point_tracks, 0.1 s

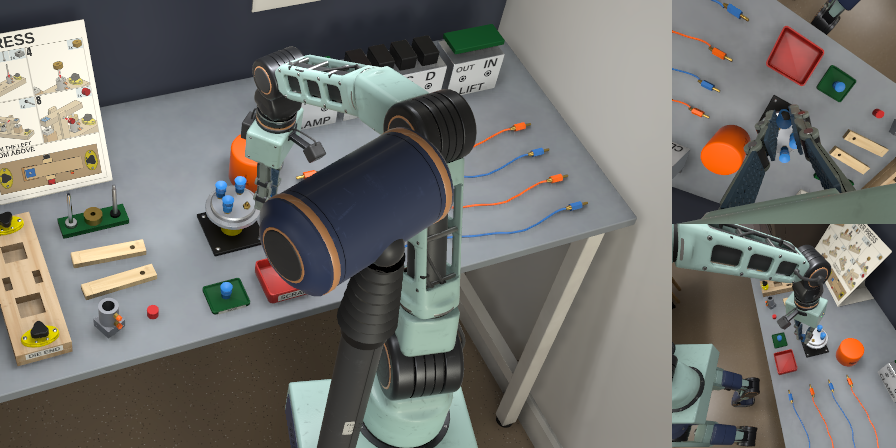R -117 -49 1897, -13 64 76, -37 68 -63, 18. Base. Camera 2427, 12 -64 -76
0: (271.6, 145.5, 1.806)
1: (270.3, 186.9, 1.909)
2: (261.1, 201.9, 1.885)
base: (0.000, 0.000, 0.000)

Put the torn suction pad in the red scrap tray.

0: (287.4, 168.4, 1.795)
1: (283.5, 212.9, 1.892)
2: (278.7, 220.9, 1.880)
